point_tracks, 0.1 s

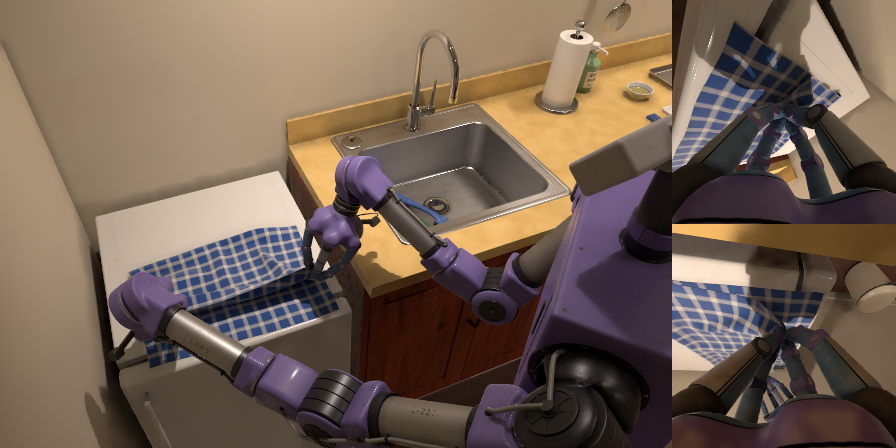R -44 111 1323, -35 80 49, -21 44 -87, 0, tips 0 -11 184, 12 3 181, -1 6 182, -12 -6 182. L -392 202 1251, -15 24 96, -97 17 -19, 0, tips 0 9 179, 9 -1 181, -2 -9 180, -14 -3 180. Camera 1935, 0 -72 -70
0: (334.2, 229.7, 1.264)
1: (317.7, 267.5, 1.332)
2: (315.7, 271.8, 1.314)
3: (0.000, -0.011, 0.184)
4: (0.012, 0.003, 0.181)
5: (-0.001, 0.006, 0.182)
6: (-0.012, -0.006, 0.182)
10: (152.4, 307.6, 1.136)
11: (156.7, 313.4, 1.249)
12: (165.8, 311.6, 1.253)
13: (0.000, 0.009, 0.179)
14: (0.009, -0.001, 0.181)
15: (-0.002, -0.009, 0.180)
16: (-0.014, -0.003, 0.180)

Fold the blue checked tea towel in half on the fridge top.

0: (333.6, 237.1, 1.276)
1: (319.6, 276.0, 1.341)
2: (317.5, 280.1, 1.323)
3: (0.000, 0.021, 0.166)
4: (-0.023, 0.000, 0.156)
5: (0.000, -0.030, 0.158)
6: (0.024, 0.000, 0.156)
10: (154.2, 315.7, 1.136)
11: (159.2, 322.4, 1.249)
12: (168.3, 320.4, 1.253)
13: (0.000, -0.013, 0.165)
14: (-0.024, 0.000, 0.157)
15: (0.000, 0.023, 0.157)
16: (0.017, 0.000, 0.159)
